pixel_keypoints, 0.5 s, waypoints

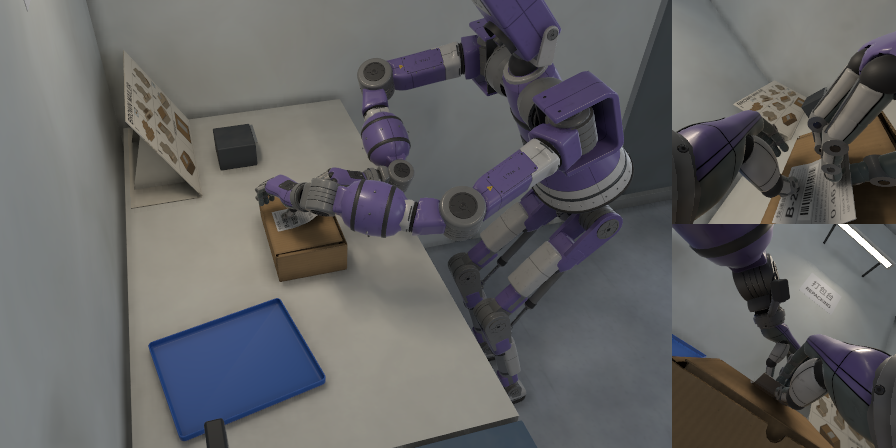R -51 -47 1538, -79 58 21, -55 -51 -66, 0, tips 15 40 123, 21 55 125, 4 55 123, -12 52 121. L -141 -42 1538, -30 50 81, 64 73 -22, 41, tips 15 -20 124, 21 -75 126, 4 -76 126, -12 -76 121. Base. Camera 1063, 0 -77 -64

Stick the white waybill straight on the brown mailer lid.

R517426500484477505473462495t499484501i500508501m500508502r499513501 L453433502450490502433460503t500507501i500500500r500500500 B500500500
